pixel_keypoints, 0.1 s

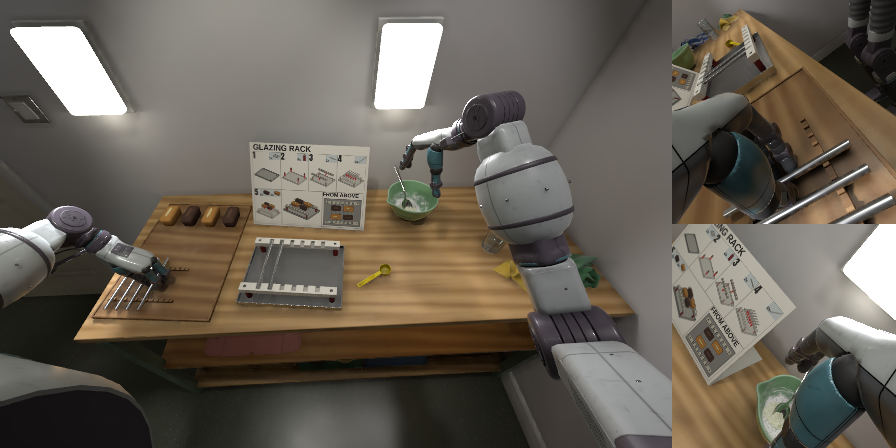R 240 -134 736, 0 68 73, -43 -66 62, 119, tips 21 -14 152, 30 130 154, 6 130 155. L -562 177 790, -1 68 73, -100 -3 2, 10, tips 22 -43 153, 34 -73 154, 9 -72 154. Base. Camera 727, 0 -68 -73

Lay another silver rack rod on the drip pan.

R594371500t500500500i500500500m500500500 L291545481312580483318580483t500498500i500504500m501502500 B500500500
